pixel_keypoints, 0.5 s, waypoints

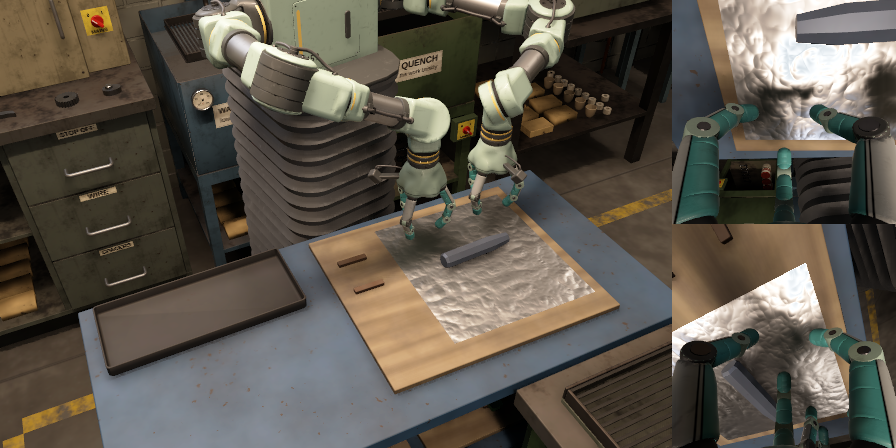R 168 -4 1337, 4 77 64, 53 -56 64, 63, tips 0 -40 147, 34 20 147, -34 20 147. L 317 -53 1392, 3 77 64, -61 53 -59, 64, tips 0 40 146, 35 -20 147, -34 -20 147. Camera 921, -4 -77 -64

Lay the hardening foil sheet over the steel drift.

R579435515565523515588489514t500500500i500500500m500500500 L650403508634489506654457508t500500500i500499500m499500500
